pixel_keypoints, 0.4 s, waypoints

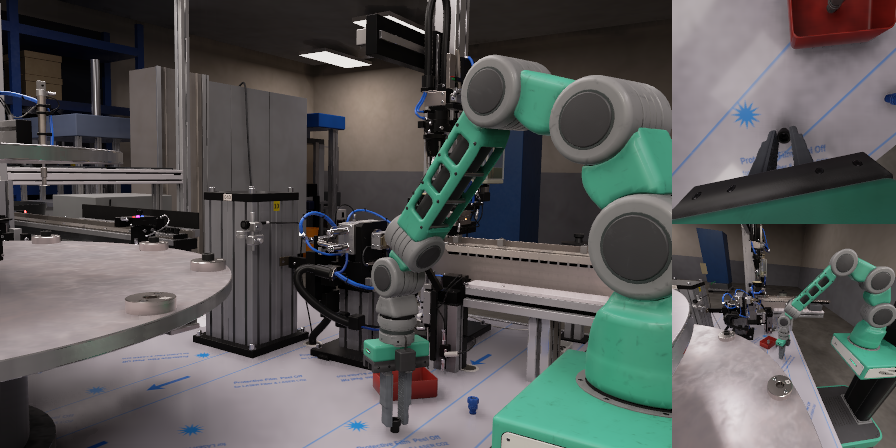R 108 353 1042, -1 100 9, 93 -2 36, 21. Camera 1169, 1 -100 -9

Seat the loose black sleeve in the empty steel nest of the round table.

R559660492552756496561755489
